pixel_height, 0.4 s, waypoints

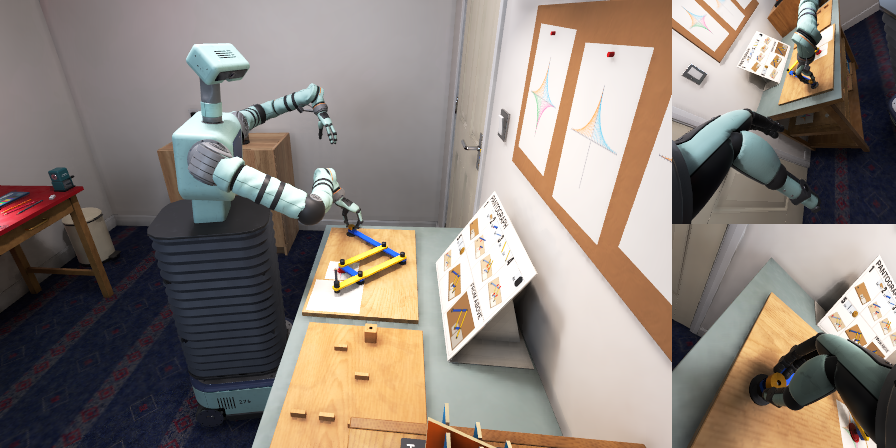R 29 681 1283, 0 100 0, 90 0 -43, 22, tips 14 20 105, 18 53 105, 4 56 105. L -63 461 1674, 0 100 0, -57 0 82, 81, tips 13 10 103, 18 -89 104, 3 -90 105. Base. Camera 734, -2 46 89, 100 5 0

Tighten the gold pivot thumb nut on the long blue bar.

R351224053500500500516t499493499i500510500m500509500 L326138273500500500500 B500500500
